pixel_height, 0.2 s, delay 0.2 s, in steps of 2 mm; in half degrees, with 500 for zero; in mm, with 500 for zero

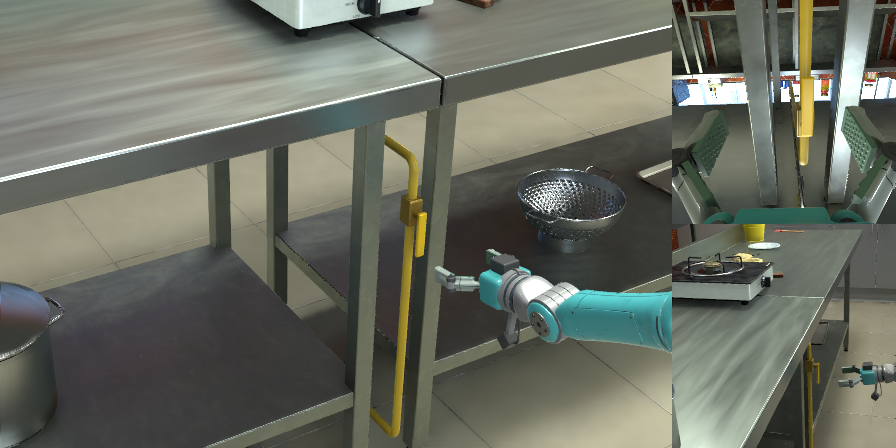R 238 998 1573, -52 18 83, -85 0 -53, 96. Camera 1546, 1 51 86, 100 -3 0

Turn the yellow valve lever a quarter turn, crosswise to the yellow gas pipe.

R438254276500501500460
